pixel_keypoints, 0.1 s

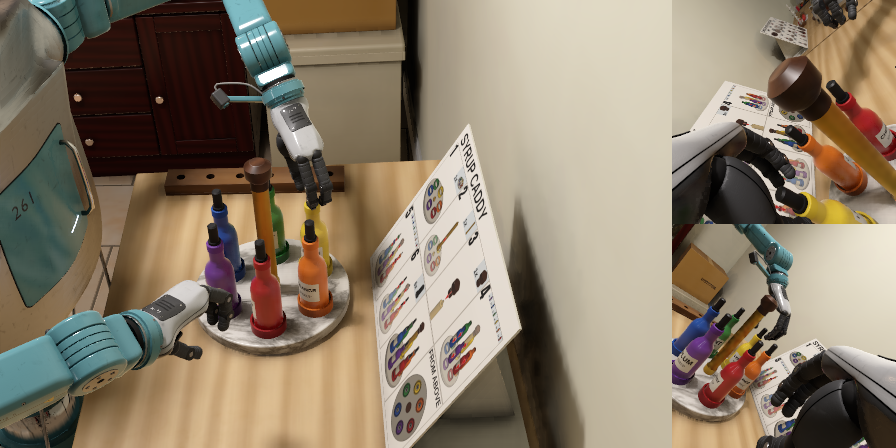R -164 140 1145, 27 48 83, 54 -79 29, 30, tips 15 24 124, 24 69 125, 6 69 125. L -42 -50 1384, 15 80 58, -48 -46 75, 40, tips 15 -19 124, 24 -74 125, 6 -75 125. Base. Camera 1026, -4 -77 -64

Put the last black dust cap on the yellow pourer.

R329605500357692500382637501t500496500i500505500m500505500 L458345499462434500482462497t500500500i500500500m500500500 B500500500
